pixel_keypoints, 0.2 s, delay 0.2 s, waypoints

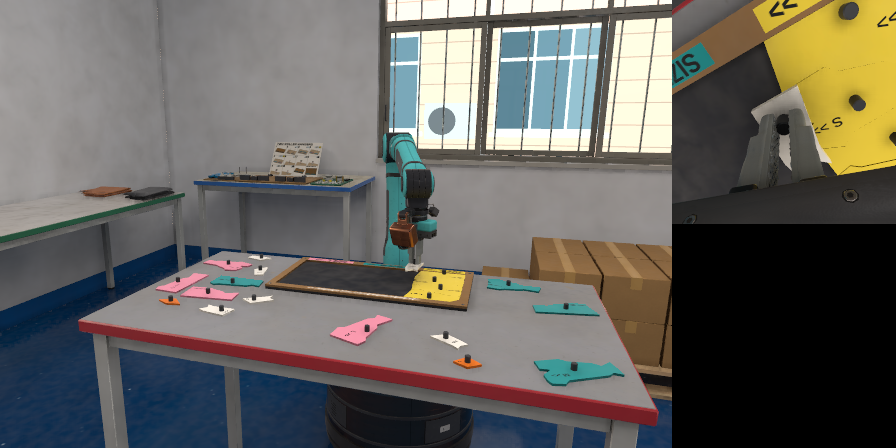R 232 104 1466, 0 98 21, 83 11 -54, 10. Base. Camera 477, 0 -98 -21

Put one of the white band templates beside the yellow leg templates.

R576493527572550526577551529
